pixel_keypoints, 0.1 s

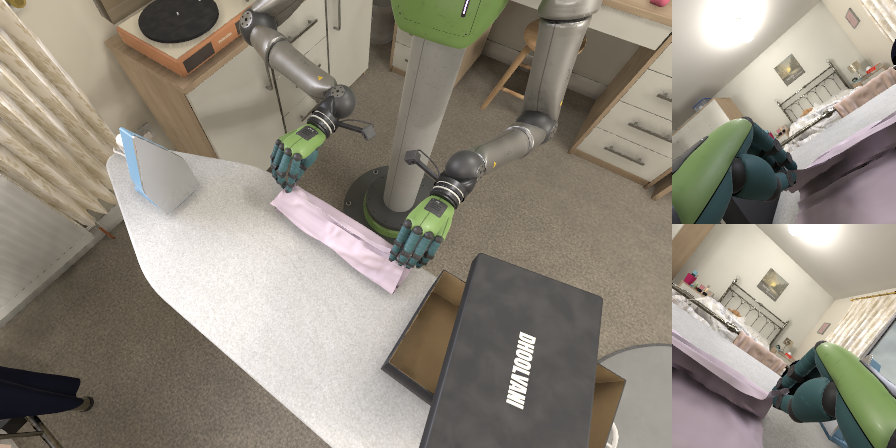R -104 -84 768, -40 82 41, -46 21 -87, 0, tips 14 41 125, 20 51 126, 4 46 125, -13 47 122, -28 49 109. L 121 64 685, -40 83 39, 43 -20 88, 0, tips 15 -40 125, 22 -51 126, 4 -47 126, -12 -47 122, -27 -49 109. Camera 1588, -2 -46 -89

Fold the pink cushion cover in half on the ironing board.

R484364556462437530458436530t503517494i499490496m500497498r500500500l500500500 L598461560567538531565539531t502484494i498510496m501504497r500500500l500500500
